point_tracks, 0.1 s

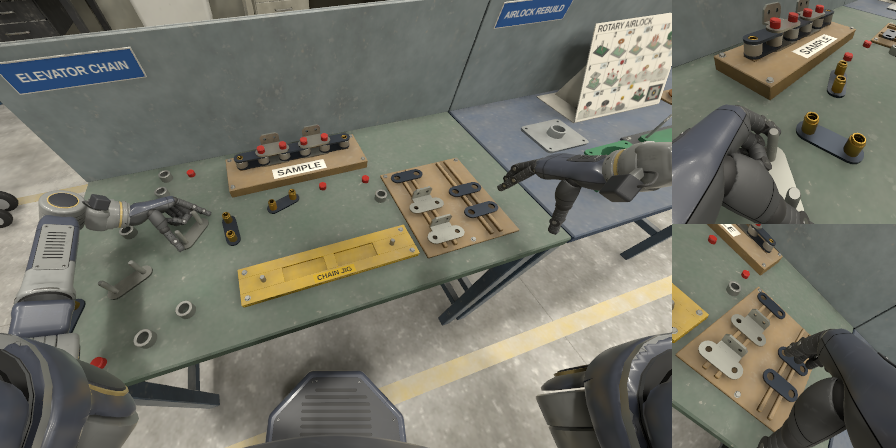R 368 -36 510, 0 58 81, -43 -74 52, 96, tips 15 -12 123, 21 106 124, 4 106 125, -13 107 122, -28 104 102. L -364 13 681, 64 61 48, -33 77 -55, 68, tips 15 10 124, 15 -103 125, 6 -43 75, -10 -40 66, -21 -39 60. Base. Head 0 54. Camera 1437, 0 -58 -81
0: (572.9, 154.8, 0.412)
1: (553.4, 226.7, 0.480)
2: (504.2, 184.3, 0.540)
3: (0.015, -0.012, 0.123)
4: (0.021, 0.106, 0.124)
5: (0.004, 0.106, 0.125)
6: (-0.013, 0.107, 0.122)
7: (-0.028, 0.104, 0.102)
10: (147.0, 197.6, 0.624)
11: (181.6, 242.2, 0.657)
12: (202.9, 215.2, 0.706)
13: (0.015, 0.010, 0.124)
14: (0.015, -0.103, 0.125)
15: (0.006, -0.043, 0.075)
16: (-0.010, -0.040, 0.066)
17: (-0.021, -0.039, 0.060)
base: (0.000, 0.000, 0.000)
head: (0.000, 0.948)

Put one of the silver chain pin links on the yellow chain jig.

0: (572.9, 154.8, 0.412)
1: (553.4, 226.8, 0.480)
2: (504.2, 184.2, 0.540)
10: (146.8, 197.6, 0.624)
11: (182.2, 241.2, 0.659)
12: (202.1, 216.1, 0.704)
13: (0.015, 0.003, 0.125)
14: (0.015, -0.096, 0.126)
